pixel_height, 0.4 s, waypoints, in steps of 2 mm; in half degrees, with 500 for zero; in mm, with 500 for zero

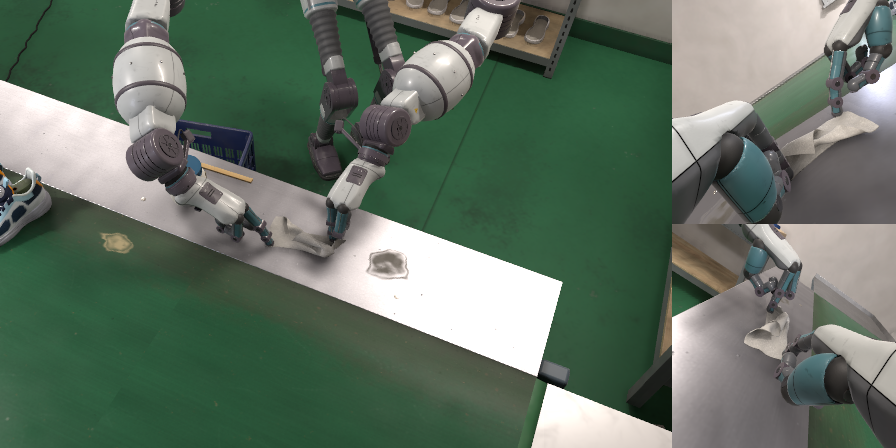R -175 1186 852, 10 99 -4, 90 -11 -42, 0, tips 44 96 117, 40 136 150, 8 50 80. L 45 1176 857, -15 94 -31, 38 35 86, 0, tips 30 -54 100, 26 -61 154, 8 -54 93. Camera 1997, 3 80 60, 100 -4 0

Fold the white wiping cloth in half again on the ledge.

R236228419501501503500t500500500i500497500m500500500 L335234409500500500500t500500500i500502499m501500500
